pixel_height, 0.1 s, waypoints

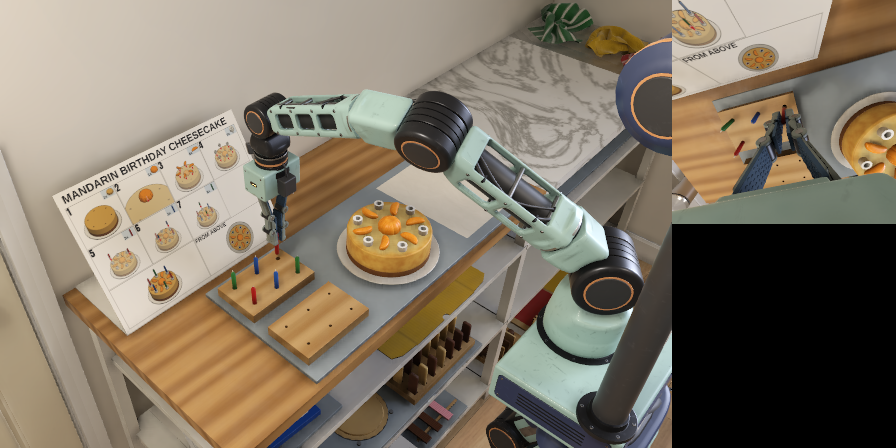R -115 911 1041, 0 100 0, 68 0 73, 8. Base. Camera 1016, 1 65 76, 100 -1 0

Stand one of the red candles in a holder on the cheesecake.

R275213154500500500493 B499500500
